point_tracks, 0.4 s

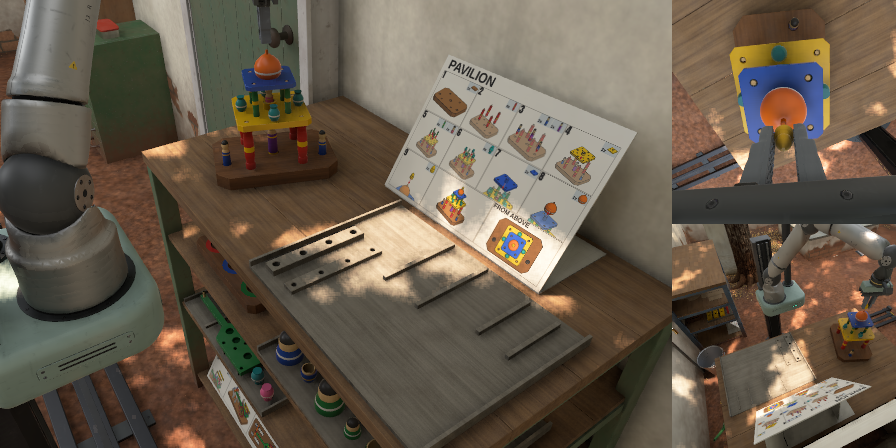R -144 -382 1158, -1 81 59, 23 57 -79, 17. Base. Camera 1533, 0 -81 -59
0: (259.8, -29.3, 1.088)
1: (262.7, 31.4, 1.173)
2: (265.1, 37.0, 1.144)
base: (0.000, 0.000, 0.000)

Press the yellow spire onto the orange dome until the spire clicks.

0: (260.6, -22.9, 1.094)
1: (264.0, 38.3, 1.172)
2: (265.3, 41.5, 1.156)
